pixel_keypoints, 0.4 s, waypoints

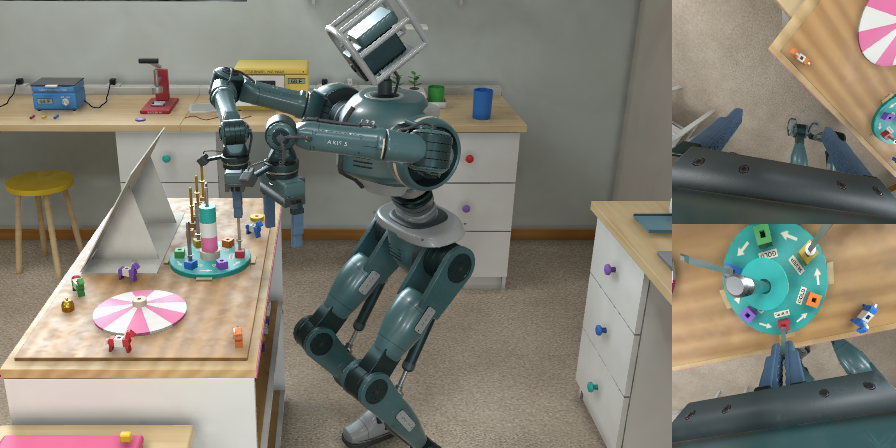R -248 -31 2031, 1 93 37, -2 -37 93, 6. L -108 15 1636, 0 93 38, -51 -33 80, 110. Base. Camera 887, 0 -93 -38

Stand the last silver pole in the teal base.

R400421503402490504403487501 L445427500 B500500500
